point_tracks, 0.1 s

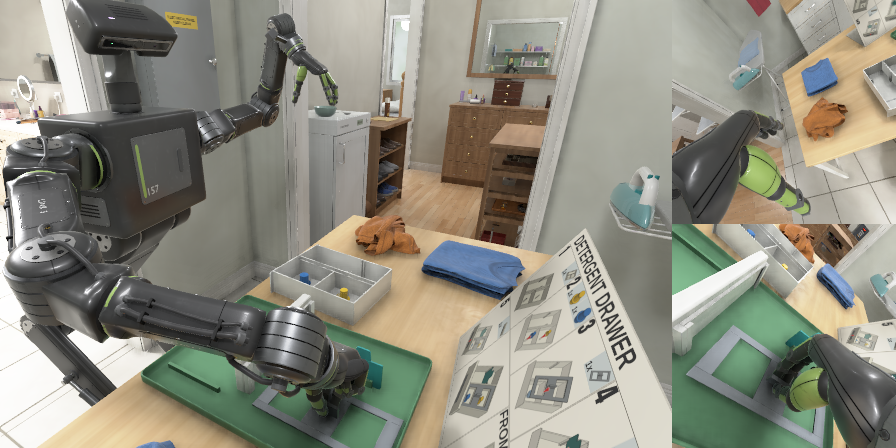R -15 267 559, -2 92 39, 47 -33 81, 2, tips 15 38 124, 24 55 125, 6 54 125, -10 40 61, -21 39 55. L -68 -368 1115, -2 92 39, -95 -14 28, 96, tips 15 12 123, 21 -106 124, 4 -106 125, -13 -107 122, -28 -104 102. Base. Camera 487, 2 -92 -39
0: (326.0, 337.7, 0.512)
1: (321.6, 407.6, 0.550)
2: (328.8, 396.9, 0.568)
3: (0.015, 0.038, 0.124)
4: (0.024, 0.055, 0.125)
5: (0.006, 0.054, 0.125)
6: (-0.010, 0.040, 0.061)
7: (-0.021, 0.039, 0.055)
10: (312.0, 55.1, 1.069)
11: (294.2, 98.4, 1.131)
12: (330.7, 100.2, 1.099)
13: (0.015, 0.012, 0.123)
14: (0.021, -0.106, 0.124)
15: (0.004, -0.106, 0.125)
16: (-0.013, -0.107, 0.122)
17: (-0.028, -0.104, 0.102)
base: (0.000, 0.000, 0.000)

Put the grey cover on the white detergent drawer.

0: (326.2, 335.9, 0.510)
1: (322.0, 405.6, 0.549)
2: (328.6, 395.9, 0.565)
3: (0.016, 0.046, 0.121)
4: (0.023, 0.050, 0.124)
5: (0.006, 0.050, 0.123)
6: (-0.010, 0.041, 0.058)
7: (-0.021, 0.040, 0.053)
10: (312.0, 55.1, 1.069)
11: (294.3, 98.4, 1.131)
12: (330.7, 100.2, 1.099)
